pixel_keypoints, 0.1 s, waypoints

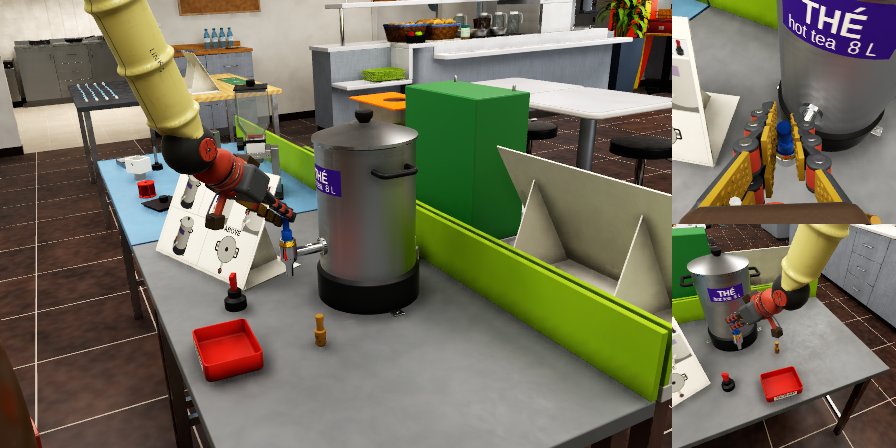R -101 -20 1127, 44 35 83, 85 14 -51, 13. Base. Camera 583, -4 -94 -35

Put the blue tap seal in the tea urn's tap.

R412463508443497504451500509 B500500500
